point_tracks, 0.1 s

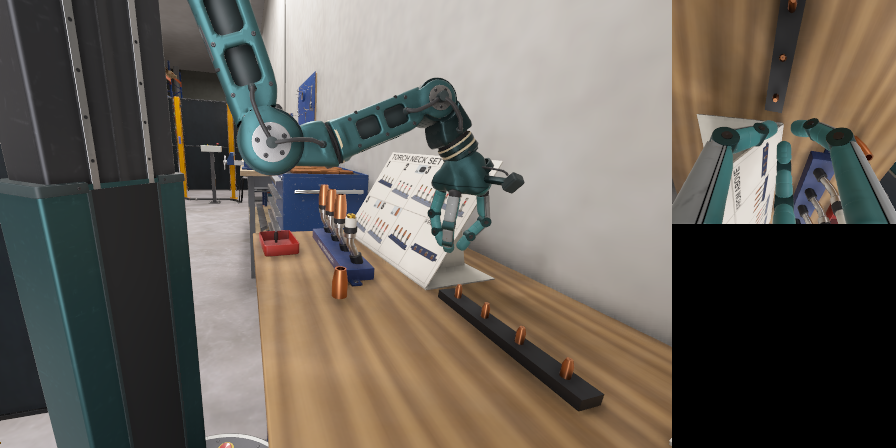R 211 32 546, -5 96 26, -100 -6 2, 20, tips 0 -18 153, 16 9 153, -16 9 152. Base. Camera 283, 4 -97 -26
0: (461.3, 174.4, 0.514)
1: (461.6, 241.3, 0.545)
2: (439.5, 239.9, 0.546)
3: (0.000, -0.018, 0.153)
4: (0.016, 0.009, 0.153)
5: (-0.016, 0.009, 0.152)
base: (0.000, 0.000, 0.000)

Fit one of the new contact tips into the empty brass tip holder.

0: (471.0, 199.4, 0.514)
1: (471.6, 265.2, 0.543)
2: (448.9, 263.2, 0.547)
5: (-0.016, 0.009, 0.153)
